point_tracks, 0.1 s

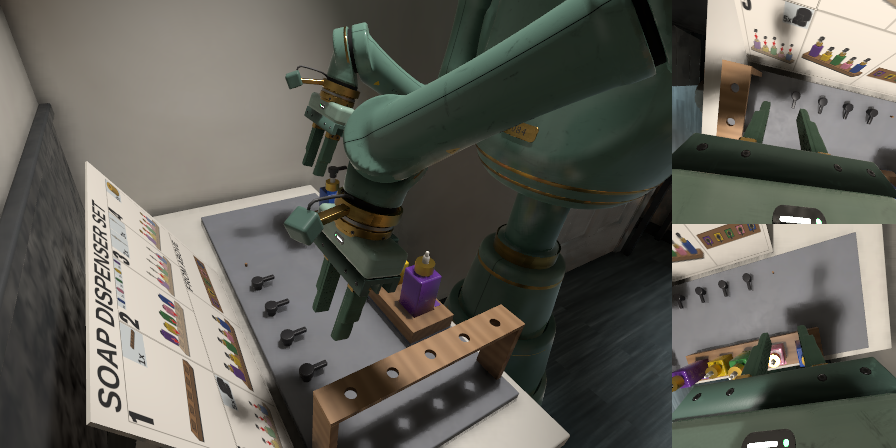R -41 -113 716, -34 86 37, -47 -50 73, 38. L -5 107 445, -26 87 41, -48 -49 73, 38. Base. Camera 493, 4 -84 -54
0: (335.0, 101.3, 0.671)
1: (320.1, 169.5, 0.695)
2: (306.9, 157.8, 0.737)
10: (360.8, 225.3, 0.396)
11: (319.9, 298.5, 0.466)
12: (343.3, 331.2, 0.424)
base: (0.000, 0.000, 0.000)

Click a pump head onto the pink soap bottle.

0: (322.3, 116.0, 0.651)
1: (307.3, 185.8, 0.674)
2: (294.2, 172.9, 0.715)
10: (360.6, 225.5, 0.396)
11: (319.8, 298.6, 0.466)
12: (343.1, 331.3, 0.424)
